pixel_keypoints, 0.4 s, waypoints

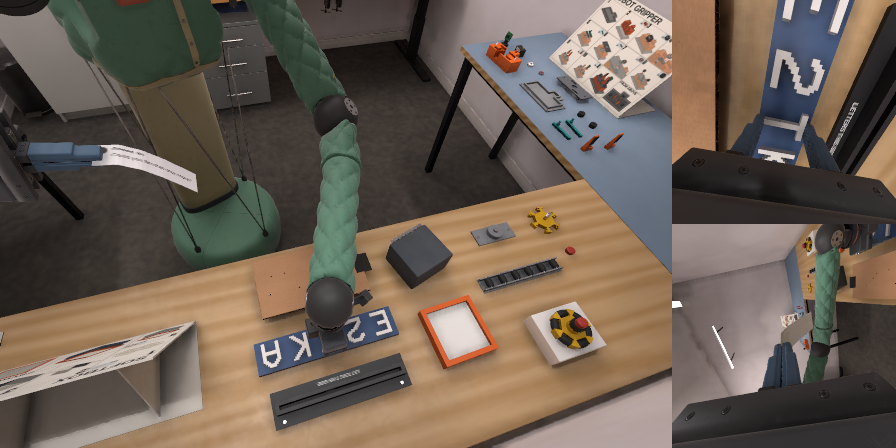R -318 -89 454, 93 -10 36, -23 60 77, 0. L -20 257 788, -4 56 82, 29 80 -53, 54. Camera 823, 4 -56 -83

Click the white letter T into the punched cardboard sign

R142402500254387496260408504 L491640497494687501487647494
